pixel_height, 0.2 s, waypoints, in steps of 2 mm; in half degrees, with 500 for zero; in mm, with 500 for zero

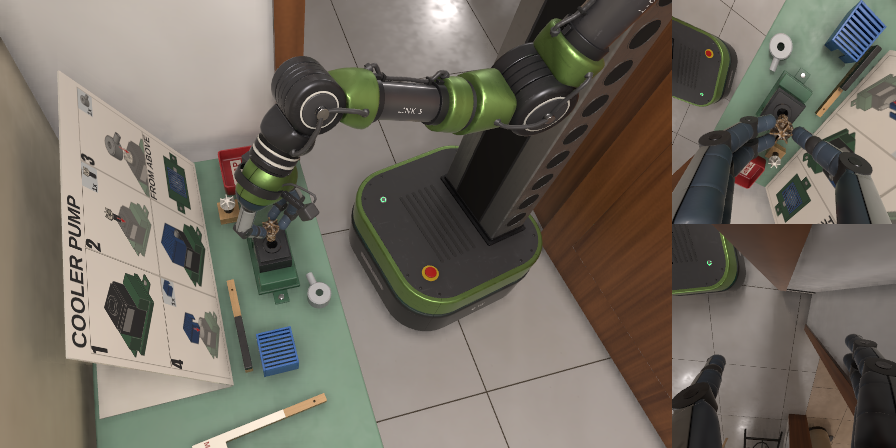R -123 910 960, 0 100 0, -89 0 -46, 126, tips 0 -75 146, 12 74 147, -12 74 147. L -46 713 417, 0 100 0, -71 0 -71, 17, tips 0 17 145, 12 -17 147, -12 -16 146. Camera 1624, 7 86 51, 100 -8 0

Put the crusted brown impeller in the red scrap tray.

R252062357500500500500 L267216455500504500485t500491497i500509497m500508497
